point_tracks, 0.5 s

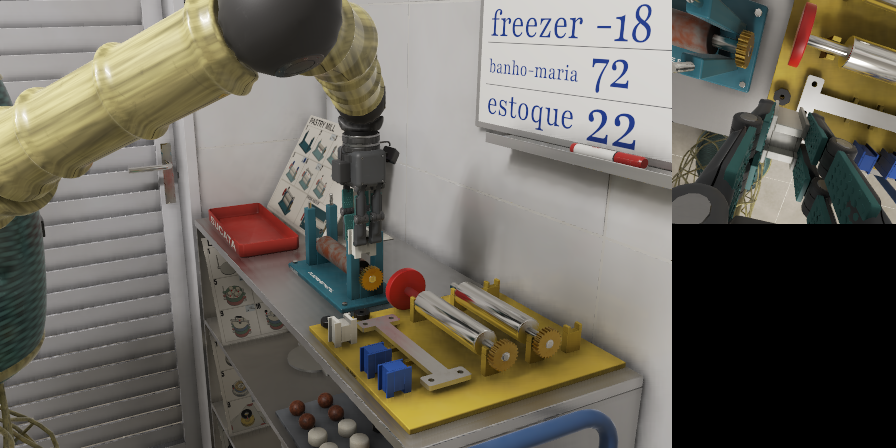R 46 12 1161, 2 95 30, 42 26 -87, 28. Base. Camera 546, -2 -95 -30
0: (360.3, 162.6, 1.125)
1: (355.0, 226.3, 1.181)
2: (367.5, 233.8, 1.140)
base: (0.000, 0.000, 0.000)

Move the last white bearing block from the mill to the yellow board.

0: (356.8, 214.0, 1.043)
1: (352.5, 280.9, 1.095)
2: (363.1, 288.8, 1.062)
